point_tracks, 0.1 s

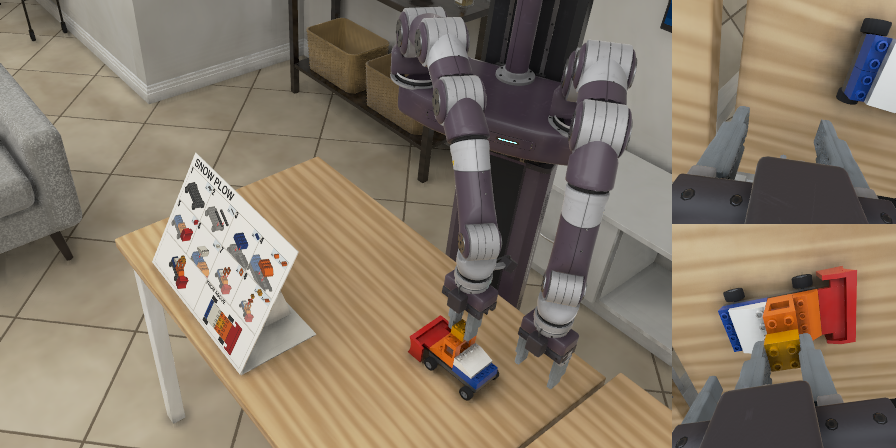R 252 204 1385, -2 77 63, -64 -49 58, 31. L 391 280 1353, -2 77 63, -65 -49 58, 66. Base. Camera 1159, 1 -77 -63
0: (470.7, 282.4, 1.309)
1: (471.8, 333.4, 1.370)
2: (452.7, 318.6, 1.399)
10: (550.0, 325.1, 1.277)
11: (519.0, 353.9, 1.378)
12: (555.1, 381.1, 1.328)
base: (0.000, 0.000, 0.000)

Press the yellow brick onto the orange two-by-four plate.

0: (470.6, 282.7, 1.309)
1: (469.4, 331.9, 1.374)
2: (454.7, 320.5, 1.396)
10: (550.0, 325.4, 1.277)
11: (518.9, 354.1, 1.378)
12: (555.1, 381.3, 1.328)
